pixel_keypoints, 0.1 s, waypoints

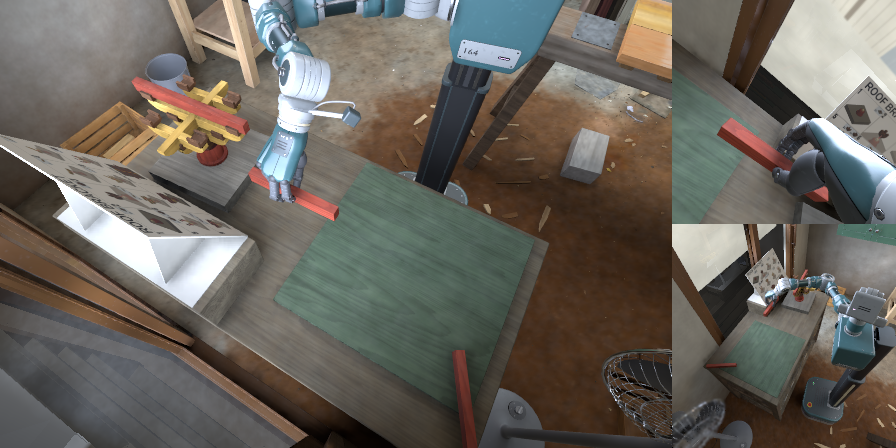R -89 -70 738, 0 47 88, -48 78 -41, 15, tips 15 32 124, 24 62 125, 6 62 125, -10 42 56, -22 42 51. Base. Camera 1707, 0 -47 -88

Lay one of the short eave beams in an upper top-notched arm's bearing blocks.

R421364505436419500430430508t501515495i499492498m500492497r500499500l501500500 B500500500
